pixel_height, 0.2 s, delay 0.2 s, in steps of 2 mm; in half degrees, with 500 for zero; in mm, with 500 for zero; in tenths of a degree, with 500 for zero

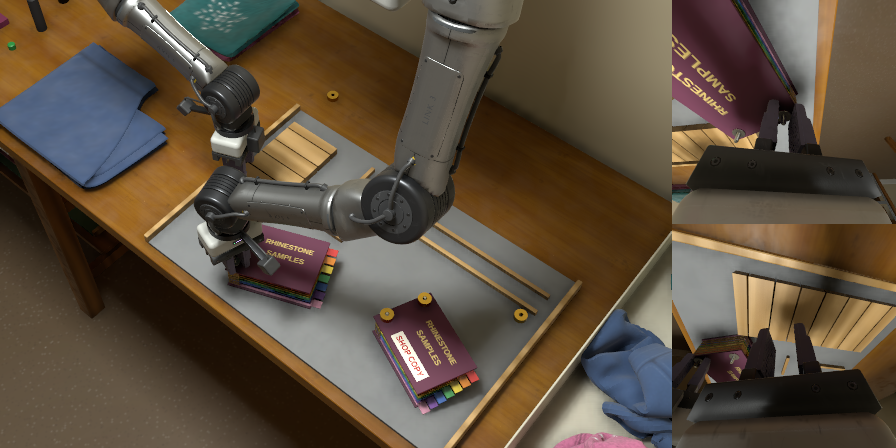R -171 1259 1039, 0 100 0, 31 0 95, 26. L -170 1293 854, 0 100 0, -85 0 -53, 16. Base. Camera 2185, 0 81 58, 100 0 0

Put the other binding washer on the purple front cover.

R238161463500500500500 L234258446500500500515 B500500500
